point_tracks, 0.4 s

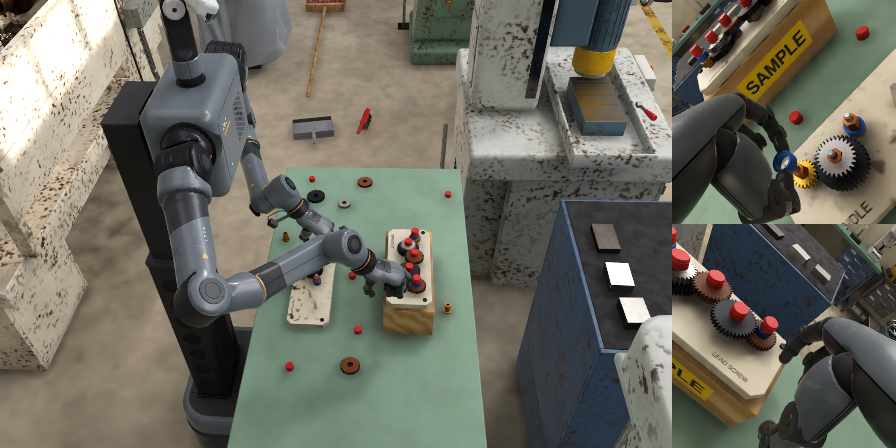R 130 170 1525, 5 71 70, 100 -6 -1, 43, tips 17 6 120, 27 87 121, 6 44 75, -13 40 67. L -45 75 1773, 5 71 70, -95 -17 25, 8, tips 17 -29 107, 25 -62 108, 6 -45 64, -13 -42 57. Base. Camera 1358, -5 -71 -70
0: (387.9, 258.9, 1.442)
1: (374.9, 292.2, 1.526)
2: (400.0, 290.7, 1.525)
3: (0.017, 0.006, 0.120)
4: (0.027, 0.087, 0.121)
5: (0.006, 0.044, 0.075)
6: (-0.013, 0.040, 0.067)
10: (316.2, 219.5, 1.689)
11: (314.7, 248.2, 1.777)
12: (323.9, 250.0, 1.770)
13: (0.017, -0.029, 0.107)
14: (0.025, -0.062, 0.108)
15: (0.006, -0.045, 0.064)
16: (-0.013, -0.042, 0.057)
base: (0.000, 0.000, 0.000)

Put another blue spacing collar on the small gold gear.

0: (387.9, 259.0, 1.441)
1: (374.7, 292.2, 1.526)
2: (400.1, 290.8, 1.525)
3: (0.016, 0.007, 0.120)
4: (0.027, 0.086, 0.121)
6: (-0.013, 0.040, 0.066)
10: (317.0, 224.5, 1.704)
11: (316.7, 253.0, 1.791)
12: (323.2, 254.3, 1.786)
13: (0.018, -0.034, 0.106)
14: (0.025, -0.055, 0.105)
16: (-0.013, -0.041, 0.057)
